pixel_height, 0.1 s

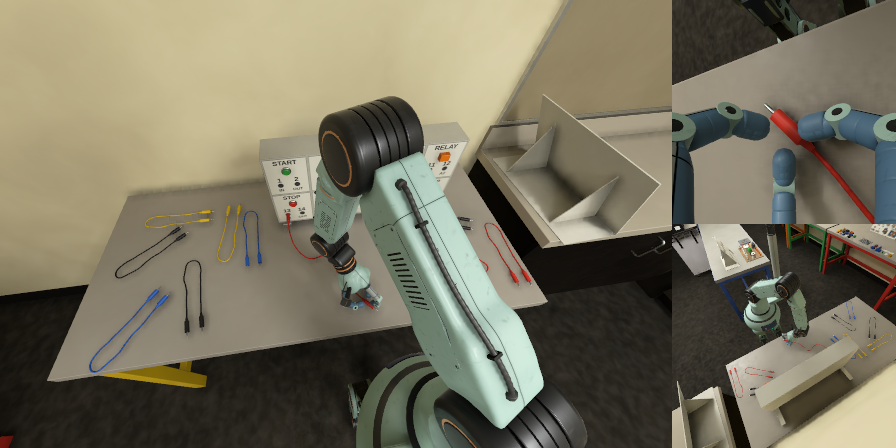R 97 742 248, 45 81 -37, -63 58 51, 24, tips 0 -20 133, 17 10 133, -17 10 132. Base. Head -9 54. Camera 762, 0 81 58, 100 0 0

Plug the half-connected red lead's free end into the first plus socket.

R368303007500500501501t500500499i500500500m499500500 B500500500 E501500
